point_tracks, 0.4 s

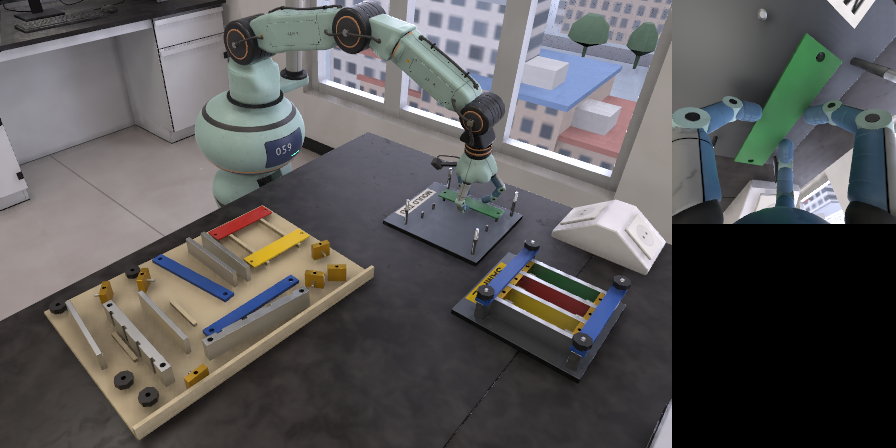R 336 -55 1279, 10 72 69, 63 -58 51, 47, tips 0 -34 135, 25 17 135, -25 17 134. Base. Camera 733, 0 -82 -58
0: (475.5, 161.8, 1.196)
1: (464.2, 208.2, 1.262)
2: (477.7, 193.2, 1.296)
3: (0.000, -0.034, 0.135)
4: (0.025, 0.017, 0.135)
5: (-0.025, 0.017, 0.134)
base: (0.000, 0.000, 0.000)

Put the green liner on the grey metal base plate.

0: (475.0, 164.0, 1.200)
1: (465.4, 208.4, 1.270)
2: (475.7, 196.7, 1.296)
3: (0.000, -0.030, 0.135)
4: (0.024, 0.014, 0.134)
5: (-0.024, 0.014, 0.133)
